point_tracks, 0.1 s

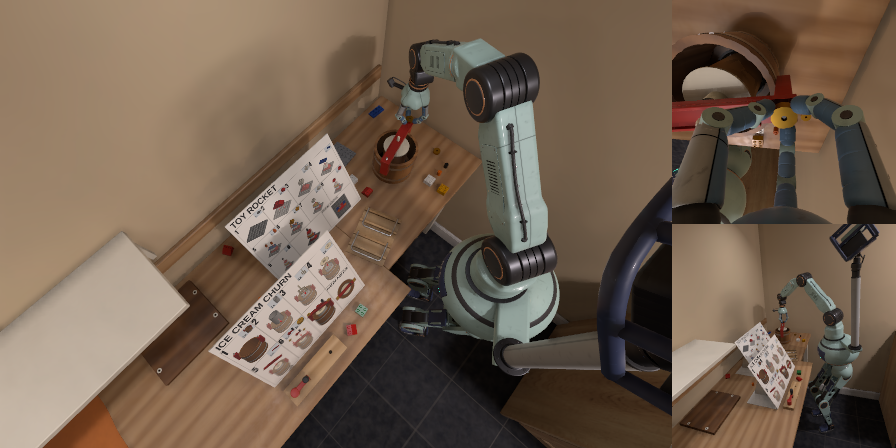R 255 -365 1104, 4 37 93, 90 -42 13, 22, tips 0 -19 146, 19 6 146, -13 13 146. Base. Camera 1861, -4 -37 -93
0: (415.3, 91.6, 0.993)
1: (403.4, 120.0, 1.102)
2: (414.0, 115.4, 1.107)
3: (0.000, -0.019, 0.146)
4: (0.019, 0.006, 0.146)
5: (-0.013, 0.013, 0.146)
base: (0.000, 0.000, 0.000)

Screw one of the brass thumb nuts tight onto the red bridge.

0: (415.4, 91.2, 0.992)
1: (404.9, 117.6, 1.104)
2: (412.8, 117.2, 1.103)
3: (0.000, -0.006, 0.140)
4: (-0.003, 0.005, 0.137)
5: (-0.004, -0.007, 0.137)
